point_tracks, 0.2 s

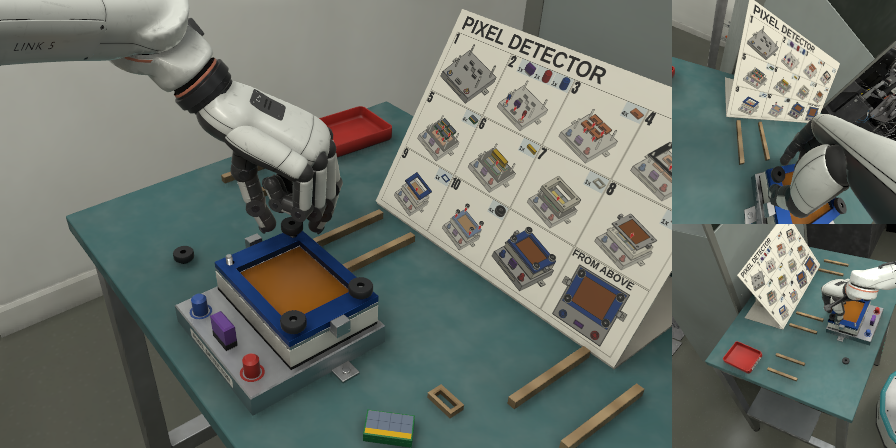R -55 -7 879, 2 80 60, 100 3 -7, 21, tips 21 37 177, 21 97 178, 9 61 105, -14 57 94, -31 56 84. Base. Camera 611, -2 -81 -59
0: (284.6, 132.0, 0.807)
1: (273.8, 216.8, 0.880)
2: (307.1, 217.7, 0.877)
3: (0.021, 0.037, 0.177)
4: (0.021, 0.097, 0.178)
5: (0.009, 0.061, 0.105)
6: (-0.014, 0.057, 0.094)
7: (-0.031, 0.056, 0.084)
base: (0.000, 0.000, 0.000)

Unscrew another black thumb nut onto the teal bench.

0: (285.4, 132.1, 0.810)
1: (277.3, 213.9, 0.888)
2: (305.6, 222.4, 0.872)
